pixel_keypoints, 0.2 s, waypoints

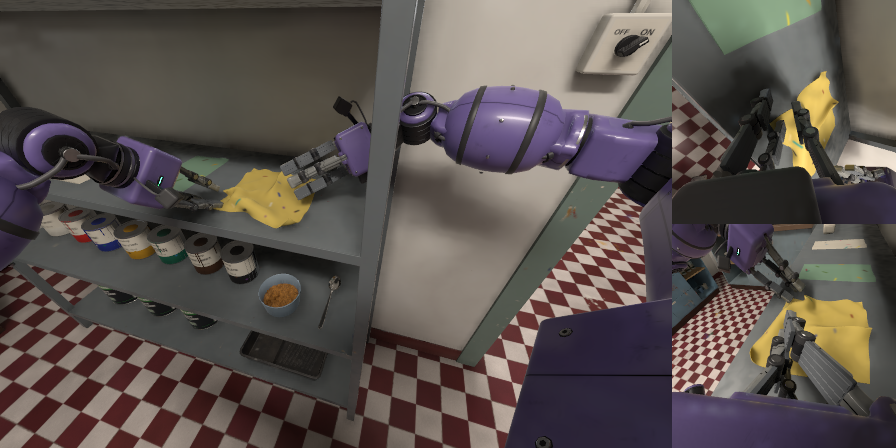R -79 -86 500, -89 40 21, 6 -35 93, 0. L -275 -64 534, 25 12 96, 37 -93 2, 24. Camera 1231, 0 -78 -62

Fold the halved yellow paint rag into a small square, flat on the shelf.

R517384530462421548465419546 L316428502374441501367466502
